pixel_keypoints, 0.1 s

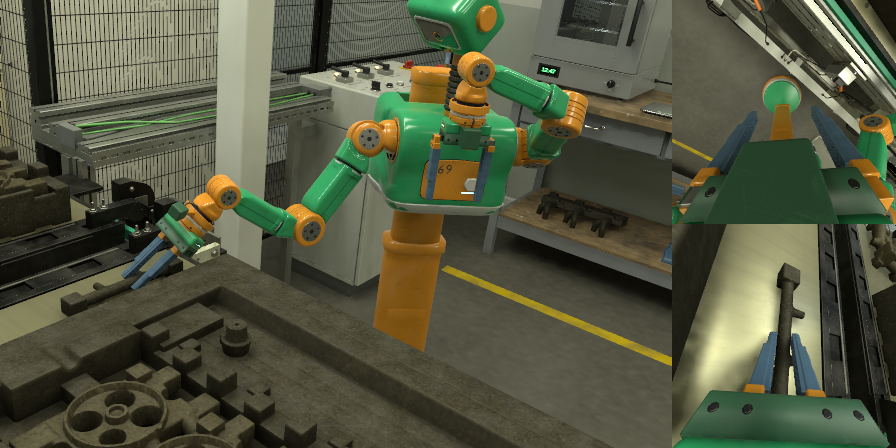R -370 101 1230, -71 70 -6, -68 -66 33, 20. L 216 -55 1231, -9 91 41, -99 -4 -14, 80. Camera 653, 9 -91 -41

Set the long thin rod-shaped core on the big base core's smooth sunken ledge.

R346498495302574496295562491 L627360500590452500642455500
